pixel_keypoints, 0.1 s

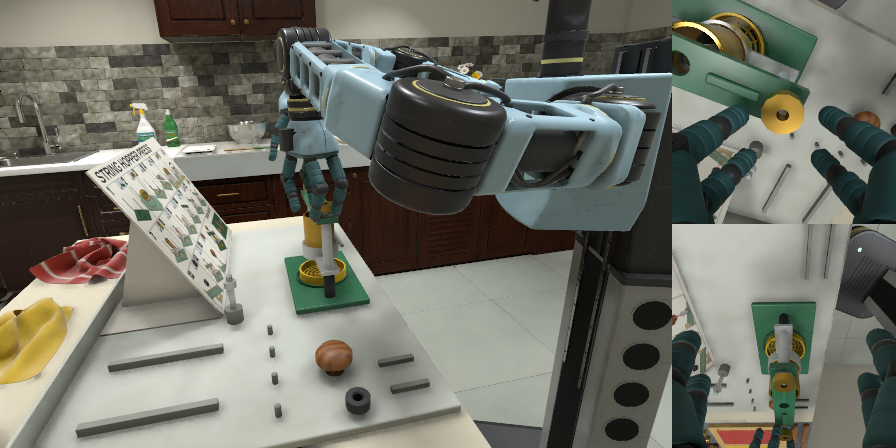R -72 -157 850, 9 99 9, 98 -11 18, 112, tips 18 -66 131, 19 66 131, -19 66 131, -19 -66 131. L -34 -30 617, 5 94 34, 57 25 -78, 48, tips 18 32 131, 19 -32 131, -19 -29 131, -19 29 131. Base. Camera 377, -4 -94 -34

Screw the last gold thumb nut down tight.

R461308500436395500495388500t500500500i500500500m500500500r500500500 L474355500490477503468464497t500499500i500501500m500499500r500502500
